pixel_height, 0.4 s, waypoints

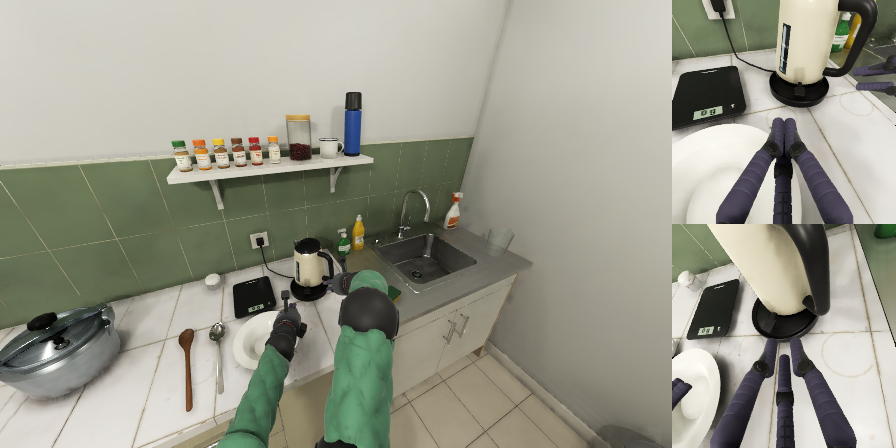R -30 646 711, -52 59 62, 69 -14 72, 19. L -161 653 600, -5 37 93, 85 -47 24, 2. Camera 770, 0 46 89, 100 0 0

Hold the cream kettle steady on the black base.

R338278135499493521553 L292306116500500500498
